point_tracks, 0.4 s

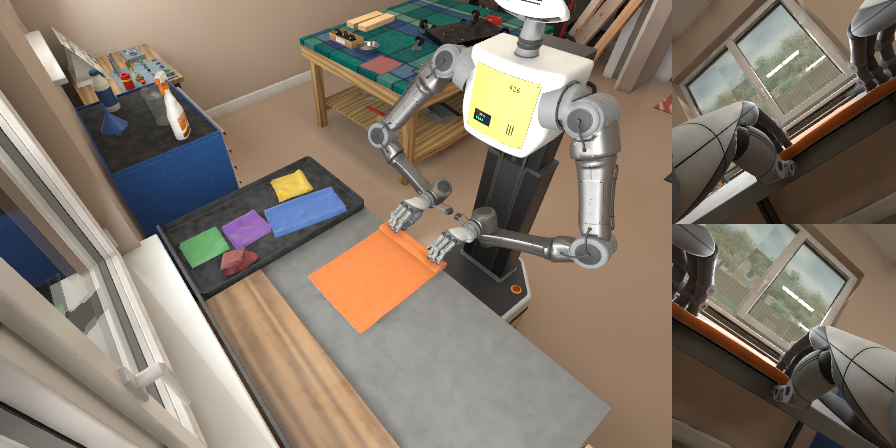R 228 21 1423, -57 80 16, -56 -25 -79, 19, tips 16 33 134, 25 69 135, 7 68 135, -11 66 132. L 334 114 1322, -58 80 16, 56 24 79, 16, tips 16 -34 134, 25 -66 135, 6 -66 136, -11 -67 131. Base. Camera 1061, -7 -69 -72
0: (417.3, 202.0, 1.405)
1: (399.6, 229.9, 1.439)
2: (395.0, 227.4, 1.408)
3: (0.016, 0.033, 0.134)
4: (0.025, 0.069, 0.135)
5: (0.007, 0.068, 0.135)
6: (-0.011, 0.066, 0.132)
10: (455.6, 228.3, 1.303)
11: (435.4, 257.5, 1.336)
12: (431.6, 255.6, 1.308)
13: (0.016, -0.034, 0.134)
14: (0.025, -0.066, 0.135)
15: (0.006, -0.066, 0.136)
16: (-0.011, -0.067, 0.131)
base: (0.000, 0.000, 0.000)

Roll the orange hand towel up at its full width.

0: (417.2, 199.7, 1.395)
1: (399.7, 227.7, 1.430)
2: (396.3, 226.3, 1.409)
3: (0.017, 0.040, 0.134)
4: (0.025, 0.061, 0.135)
5: (0.007, 0.060, 0.135)
6: (-0.011, 0.056, 0.131)
10: (455.8, 225.9, 1.293)
11: (435.4, 255.1, 1.326)
12: (433.1, 254.4, 1.310)
13: (0.017, -0.040, 0.134)
14: (0.025, -0.058, 0.135)
15: (0.006, -0.056, 0.135)
16: (-0.011, -0.059, 0.131)
